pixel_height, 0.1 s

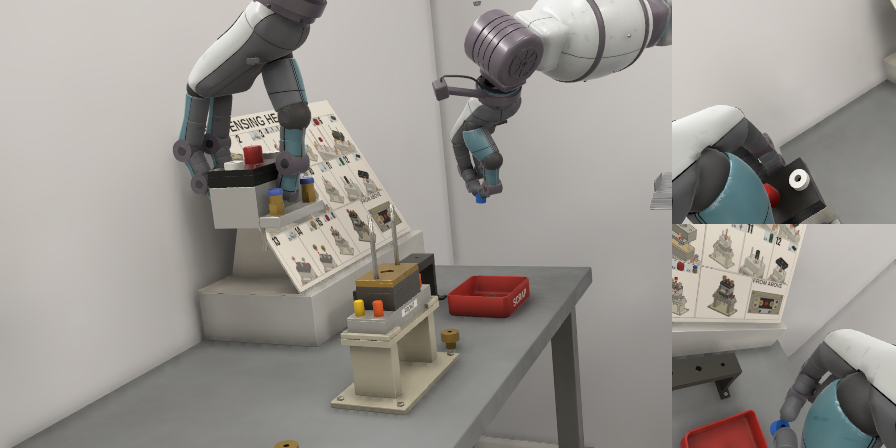R 206 221 1283, 8 100 2, -19 -1 98, 1, tips 24 41 134, 27 70 136, 9 55 81. L -88 97 789, 0 100 1, 89 1 -46, 44, tips 21 -25 153, 29 -89 154, 6 -90 154. Camera 404, -2 18 98, 99 11 0

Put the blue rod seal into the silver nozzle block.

R470182212499485501499t500504498i500497498m500500500 L255178309500500500485t501474494i500517496m500509497
